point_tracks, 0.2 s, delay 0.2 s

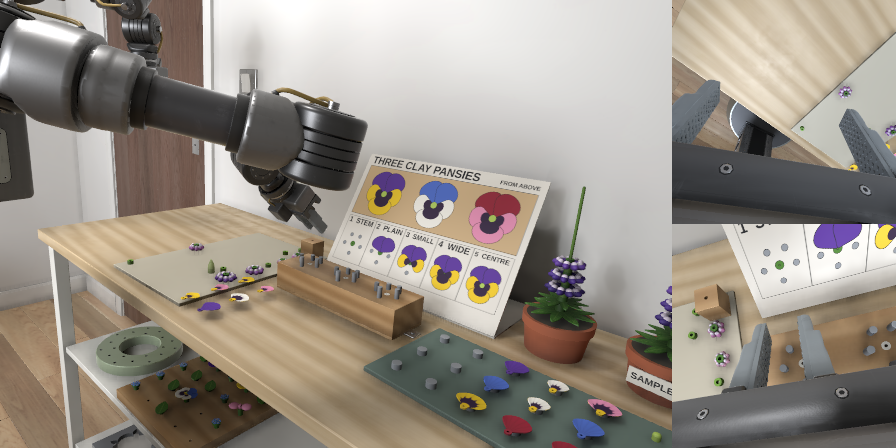R -43 1 993, 47 55 69, 71 23 -67, 26. L -485 -275 1228, -6 96 26, 96 13 -23, 110. Base. Camera 399, 6 -96 -26
0: (281.9, 188.6, 0.911)
1: (306.6, 221.0, 1.009)
2: (321.6, 226.1, 0.978)
10: (142.4, 65.3, 1.196)
11: (166.9, 116.7, 1.213)
12: (122.3, 112.9, 1.243)
base: (0.000, 0.000, 0.000)

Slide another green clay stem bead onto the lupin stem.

0: (241.6, 203.6, 0.972)
1: (268.3, 232.8, 1.070)
2: (281.5, 237.9, 1.039)
10: (142.4, 65.3, 1.196)
11: (166.9, 116.6, 1.213)
12: (122.3, 112.9, 1.243)
